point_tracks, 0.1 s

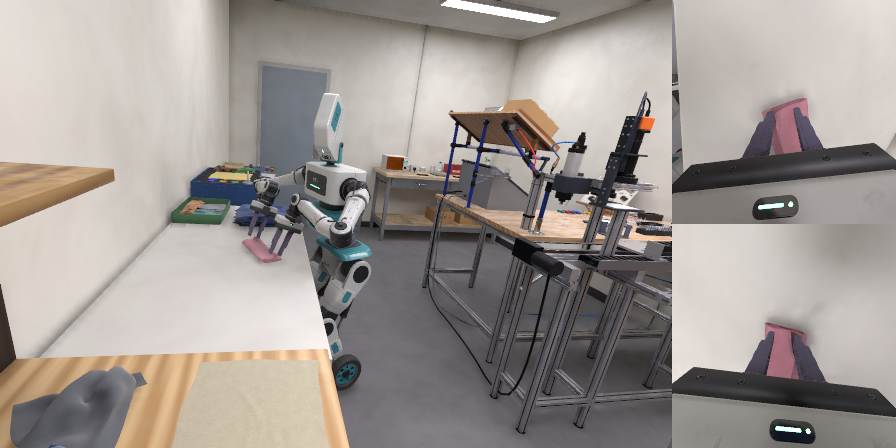R -418 55 1727, -35 94 1, 77 28 58, 36. L -275 127 1536, -44 88 15, -75 -27 -60, 36. Base. Camera 1455, 9 -95 -29
0: (261.5, 211.7, 1.726)
1: (248.2, 232.2, 1.710)
2: (258.2, 235.1, 1.743)
10: (285.7, 227.6, 1.518)
11: (269.2, 249.5, 1.519)
12: (279.9, 252.2, 1.553)
base: (0.000, 0.000, 0.000)

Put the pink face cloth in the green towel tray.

0: (260.9, 206.1, 1.724)
1: (249.2, 227.5, 1.713)
2: (259.4, 229.7, 1.746)
10: (286.9, 222.4, 1.498)
11: (271.8, 245.3, 1.506)
12: (282.9, 247.3, 1.540)
